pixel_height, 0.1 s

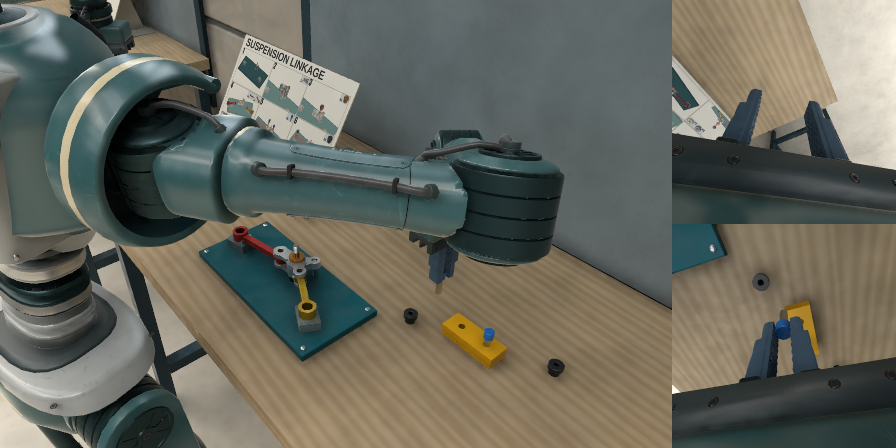R 162 567 656, 0 100 0, 80 0 60, 14. L -432 409 1011, 0 100 0, -100 0 4, 46. Base. Camera 687, 0 59 81, 100 1 0

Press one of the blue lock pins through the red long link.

R420261125500500500486 L110087278 B500500500
